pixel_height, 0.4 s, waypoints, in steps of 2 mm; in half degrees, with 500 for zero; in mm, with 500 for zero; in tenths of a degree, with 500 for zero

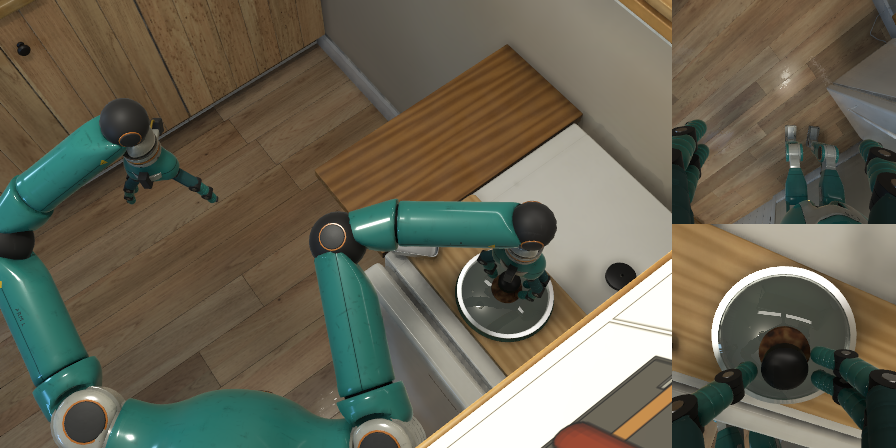R 221 1198 438, 0 100 0, 86 0 -51, 46, tips 0 -32 145, 12 31 146, -12 31 147. L -384 1078 575, 0 100 0, 100 0 -10, 126, tips 0 75 145, 12 -74 147, -12 -74 147. Base. Camera 2141, -7 90 42, 100 8 0

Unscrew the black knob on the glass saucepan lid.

R509279472501605500499t500500500i500499500m500500500 L170194532 B500500500
